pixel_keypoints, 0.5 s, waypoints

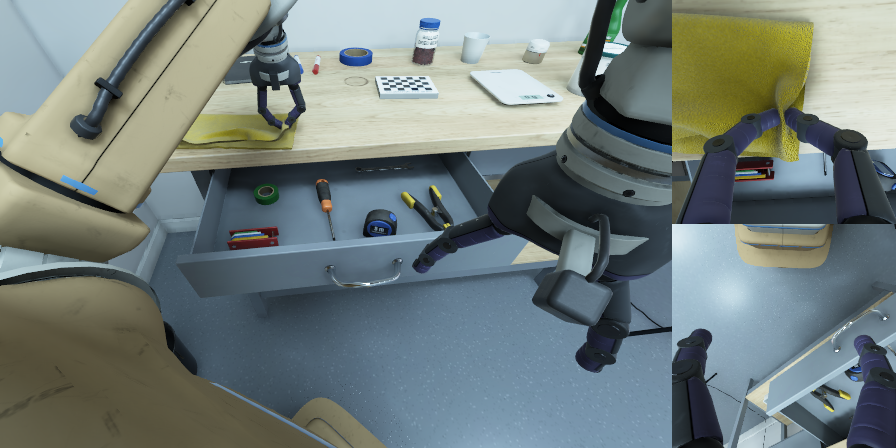R 146 72 257, 0 68 73, -79 -45 42, 126, tips 0 -74 146, 0 74 147. L -114 -223 625, -1 51 86, 100 -7 6, 0, tips 0 7 145, 0 -9 146. Camera 496, 0 -68 -74

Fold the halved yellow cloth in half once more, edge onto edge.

R743473499 L438272506452350504443350505t500476486i500535477
